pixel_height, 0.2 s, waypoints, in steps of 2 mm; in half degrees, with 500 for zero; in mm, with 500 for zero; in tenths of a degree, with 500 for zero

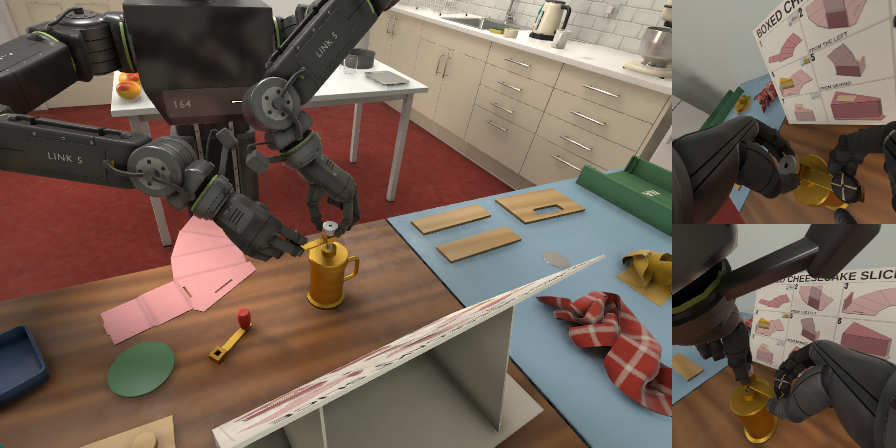R -43 359 445, 55 71 44, 63 0 -78, 23, tips 13 22 105, 20 57 105, 5 58 105, -8 34 56, -18 33 51. L 15 355 473, 0 100 0, -98 0 19, 18, tips 11 -23 104, 20 -53 105, 6 -54 105, -8 -35 48, -18 -35 43. Base. Camera 1316, 4 59 80, 100 -7 0

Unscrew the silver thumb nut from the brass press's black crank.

R292237479500500500499t499500500i500500501m500499500r500501500l500501500 L329226481500489500485t504484496i499506498m499506498r500501501l500500500 B500500500
